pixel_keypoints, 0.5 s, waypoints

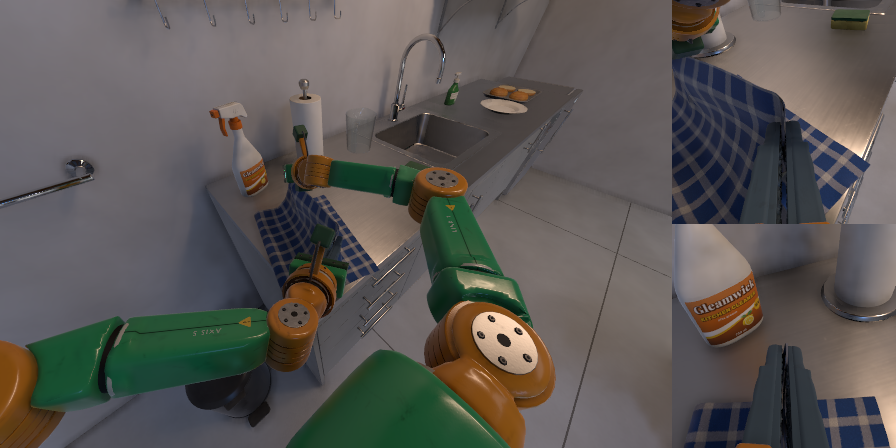R -125 -138 615, -41 -19 89, 91 -15 39, 3. L -2 35 442, 20 -34 92, 97 18 -14, 3. Head -42 45. Camera 1369, 0 -70 -71

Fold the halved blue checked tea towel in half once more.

R479440571461436554471437560 L492584605515540576503533577 E501500
